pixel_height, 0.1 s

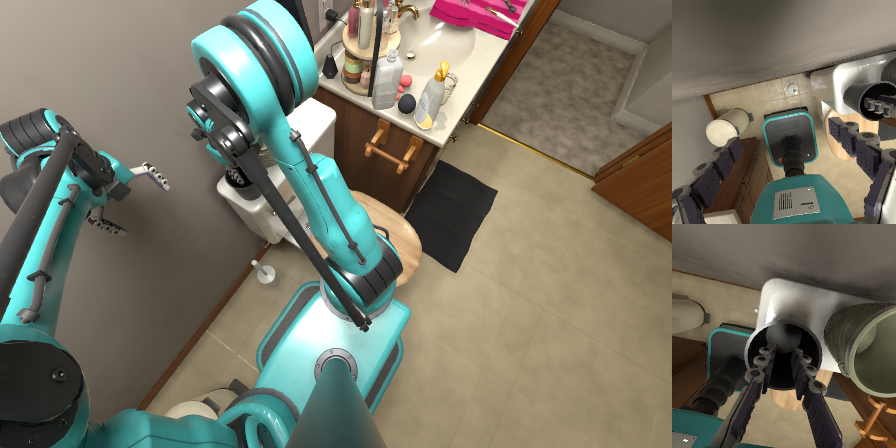R -267 767 451, 0 100 0, 55 0 83, 24. L -427 624 276, 0 100 0, 55 0 84, 116. Camera 864, 0 93 36, 100 0 0

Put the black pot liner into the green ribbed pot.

R245178067500500500534 L144208240
